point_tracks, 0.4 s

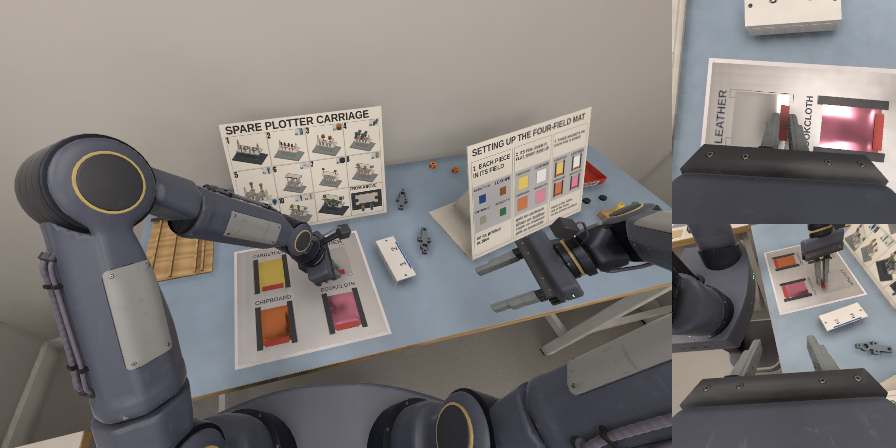R 288 118 547, -73 47 49, -5 -76 65, 65. L -3 119 742, 39 44 81, 23 80 -55, 12. Base. Head -3 50. Camera 665, 0 -64 -77
0: (561.9, 260.1, 0.488)
1: (499.5, 308.2, 0.519)
2: (481.5, 267.1, 0.574)
10: (312.3, 253.1, 0.645)
11: (335.3, 276.0, 0.733)
12: (332.5, 264.7, 0.751)
base: (0.000, 0.000, 0.000)
head: (-0.054, 0.871)

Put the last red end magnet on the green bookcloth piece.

0: (561.8, 260.0, 0.488)
1: (499.5, 308.2, 0.519)
2: (481.4, 267.0, 0.574)
10: (312.6, 253.1, 0.645)
11: (336.2, 278.8, 0.729)
12: (332.1, 262.1, 0.755)
